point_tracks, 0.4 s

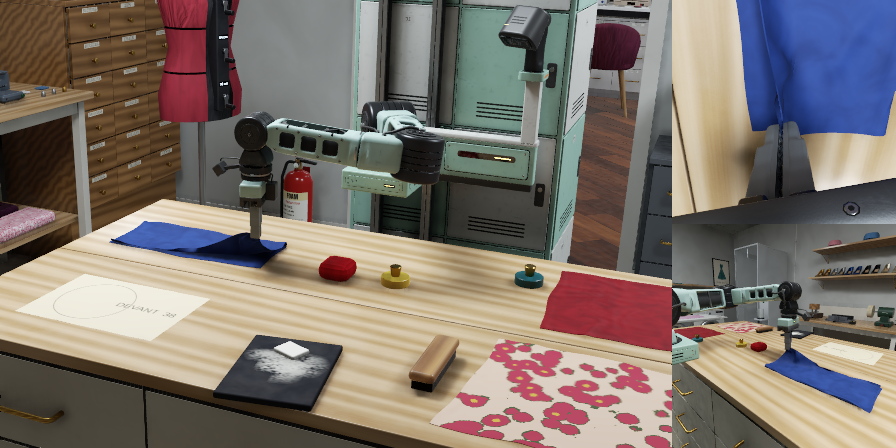R -173 17 1998, -3 95 32, 12 -31 94, 2. Camera 724, 3 -95 -32
0: (254.8, 177.3, 1.960)
1: (253.8, 232.4, 1.988)
2: (255.9, 229.2, 2.008)

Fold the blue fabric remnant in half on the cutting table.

0: (254.4, 177.0, 1.961)
1: (253.5, 231.9, 1.990)
2: (255.5, 228.9, 2.009)
